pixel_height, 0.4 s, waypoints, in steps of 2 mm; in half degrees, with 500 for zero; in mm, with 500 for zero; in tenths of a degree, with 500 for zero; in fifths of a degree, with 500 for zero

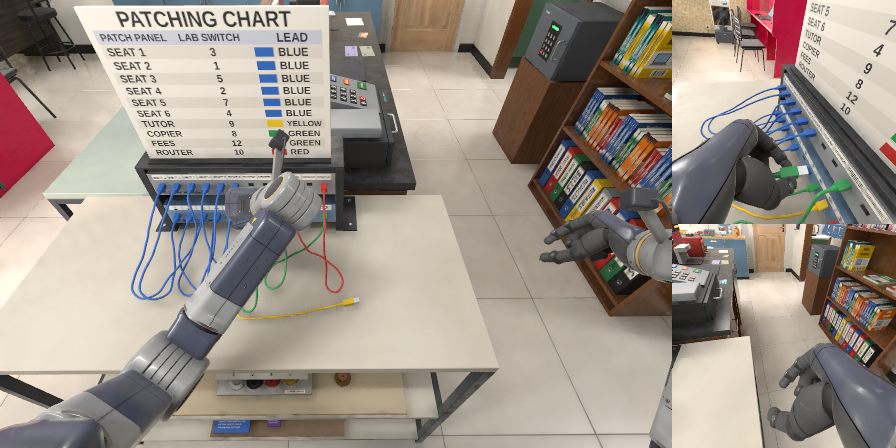R 366 432 345, -45 85 28, 53 0 85, 15, tips 15 26 124, 15 68 126, 6 43 74, -10 40 66, -21 39 60. L -165 470 500, 6 73 68, 100 -5 -4, 1, tips 14 -35 124, 17 -57 125, 7 -45 63, -10 -43 56, -22 -42 51. Base. Head 0 47. Camera 1493, 0 73 68, 100 0 0

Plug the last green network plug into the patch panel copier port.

R550247530500500500501t500500500i500500500m500500500r500500500l500500499 L261194500494482500499t506472488i505528486m500500500r500500500l500500500 B500500500 E499500
